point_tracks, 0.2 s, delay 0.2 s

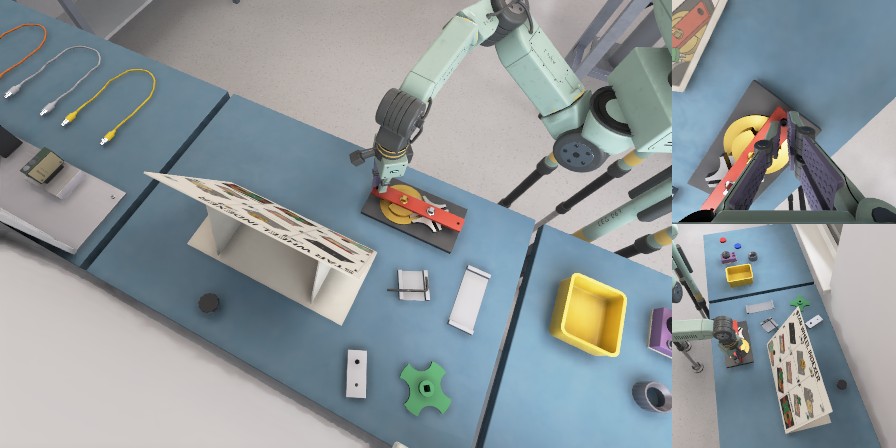R 112 -98 827, -1 41 91, -18 -90 40, 8. Base. Camera 776, 2 -40 -92
0: (388.4, 154.0, 0.717)
1: (382.1, 188.0, 0.821)
2: (379.4, 178.2, 0.832)
base: (0.000, 0.000, 0.000)

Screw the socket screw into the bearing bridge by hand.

0: (388.6, 153.8, 0.717)
1: (382.5, 187.5, 0.822)
2: (379.0, 178.5, 0.832)
